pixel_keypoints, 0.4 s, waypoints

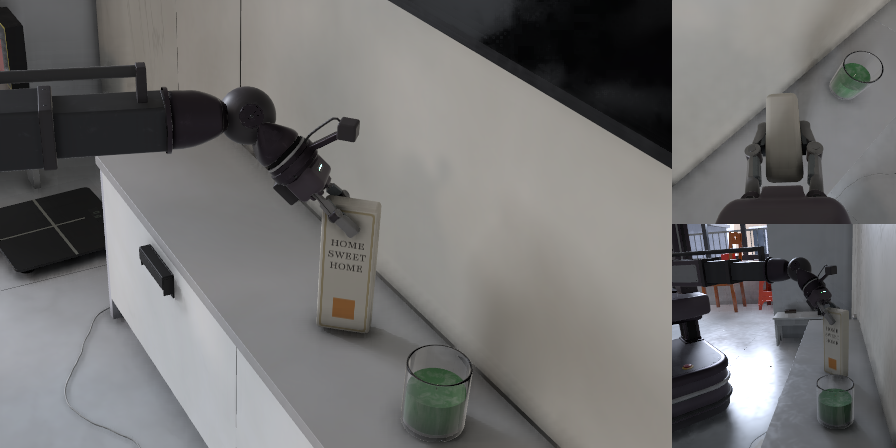R 22 -5 1376, 69 68 26, -19 51 -84, 29. Camera 1237, 5 -85 -52

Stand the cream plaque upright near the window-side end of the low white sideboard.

R454366488519457480517468497
